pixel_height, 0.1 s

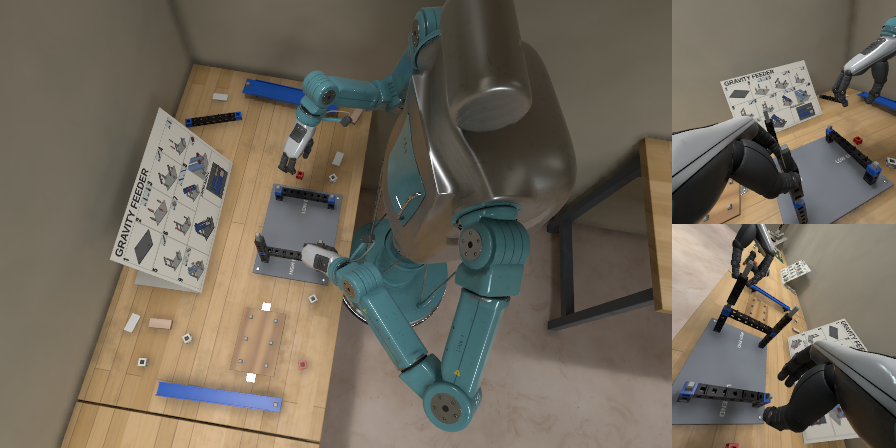R -49 1083 593, 0 100 0, -63 0 -78, 41, tips 15 18 124, 21 75 125, 4 75 125. L 13 1072 347, 8 87 49, 99 0 -17, 7, tips 16 -32 124, 15 -62 125, 7 -45 63. Base. Camera 1282, 4 93 36, 100 -5 0

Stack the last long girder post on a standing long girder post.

R298161199500500500499t500500500i500500500m500499500 L320248207500501501493t501492498i501507498m500500500 B500500500
